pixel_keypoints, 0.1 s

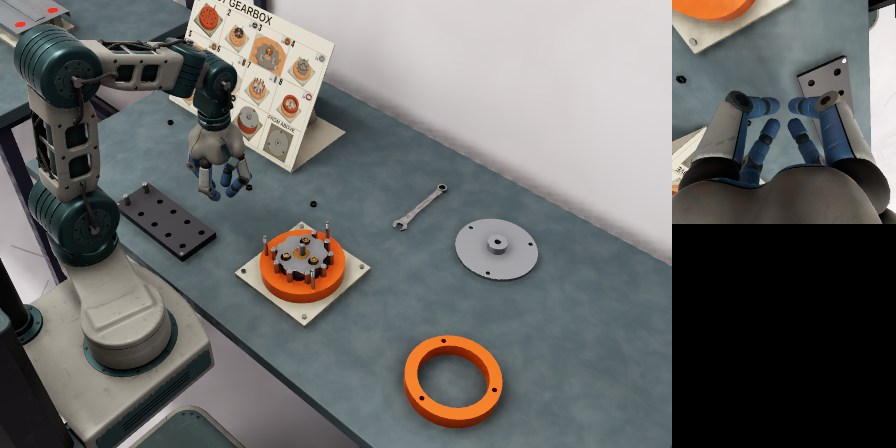R -231 -75 1458, -5 71 70, -94 -27 21, 23, tips 0 -21 157, 21 0 157, 0 21 158, -21 0 157. Base. Camera 1966, 0 -69 -72

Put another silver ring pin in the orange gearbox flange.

R352365517370439516349430517t500500500i500500500m500500500r500500500 B500500500
